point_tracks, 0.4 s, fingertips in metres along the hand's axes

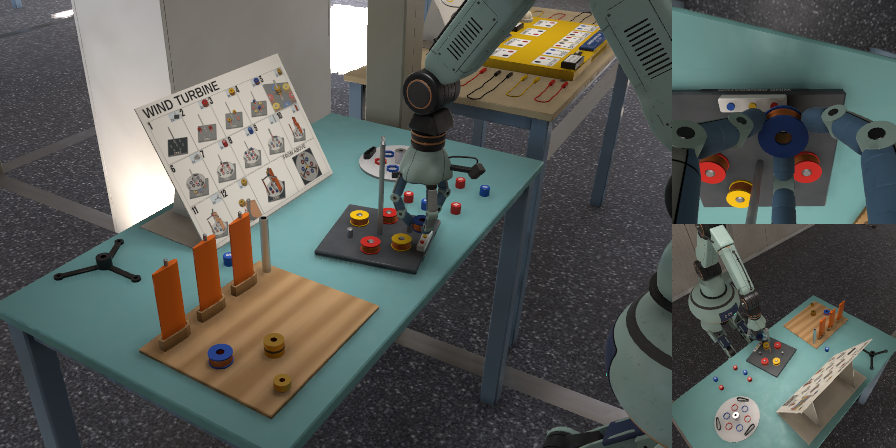R 159 -7 1269, 0 87 50, -77 32 -55, 31, tips 0 -24 146, 21 12 146, -20 11 146. Base. Camera 713, 0 -86 -50
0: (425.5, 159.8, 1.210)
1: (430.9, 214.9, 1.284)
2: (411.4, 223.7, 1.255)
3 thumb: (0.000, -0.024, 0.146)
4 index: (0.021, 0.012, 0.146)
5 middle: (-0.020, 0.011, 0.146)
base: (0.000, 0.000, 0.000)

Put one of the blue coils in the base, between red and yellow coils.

0: (422.2, 149.7, 1.268)
1: (425.1, 203.9, 1.339)
2: (411.7, 209.7, 1.318)
3 thumb: (0.000, -0.012, 0.141)
4 index: (0.005, 0.003, 0.139)
5 middle: (-0.004, 0.003, 0.138)
